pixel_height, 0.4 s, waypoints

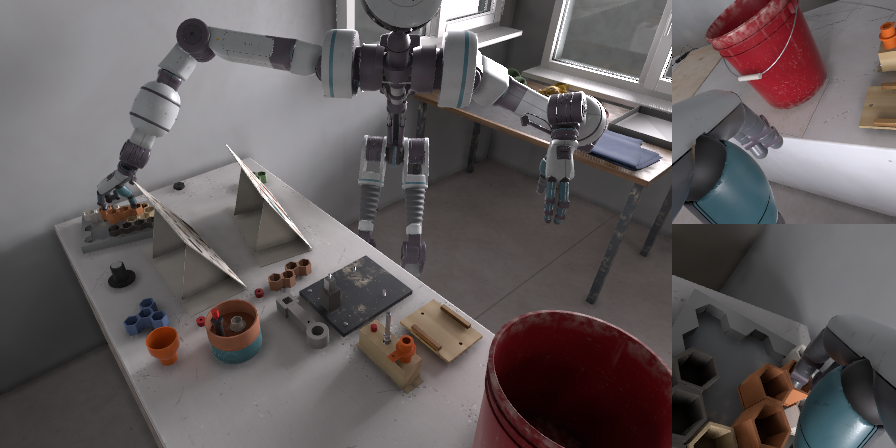R -823 952 1437, -3 99 17, -99 -1 -12, 47, tips 22 11 153, 21 103 154, 9 55 79. L 559 711 1063, 0 100 0, 16 0 99, 119, tips 21 14 152, 30 -130 154, 6 -130 154. Base. Camera 1028, -1 59 81, 100 2 0

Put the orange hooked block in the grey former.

R120210064500500500485t500530496i503470496m500500500 L545201317 B500500500
